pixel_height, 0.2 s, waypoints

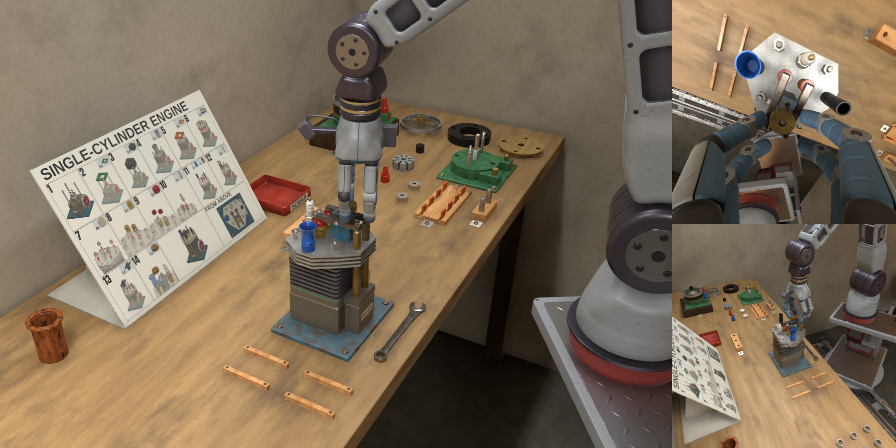R 35 527 927, 0 100 0, 9 0 100, 35, tips 18 -26 147, 18 26 147, -18 24 147, -18 -23 147. Base. Camera 761, 0 52 86, 100 0 0

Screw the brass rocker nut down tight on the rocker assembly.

R357201234500438500499t500500499i500500499m500501500r500499500 B500500500
